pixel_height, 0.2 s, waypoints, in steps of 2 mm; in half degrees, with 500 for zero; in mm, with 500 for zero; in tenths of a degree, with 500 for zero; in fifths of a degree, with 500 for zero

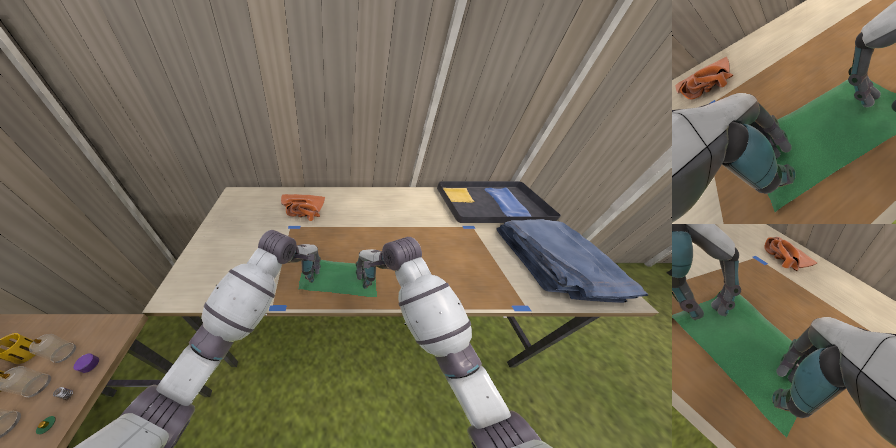R 103 712 482, -15 97 -18, -24 14 96, 22, tips 21 37 153, 30 79 155, 6 79 155. L -87 710 507, 15 97 -17, -24 -14 -96, 22, tips 21 -37 153, 30 -79 155, 6 -79 155. Base. Head 0 42. Camera 1550, 0 67 74, 100 0 0

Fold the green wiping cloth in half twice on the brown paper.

R363279417500500500501t500500500i500500500m500500500 L312274418t500500500 B500500500 E500500
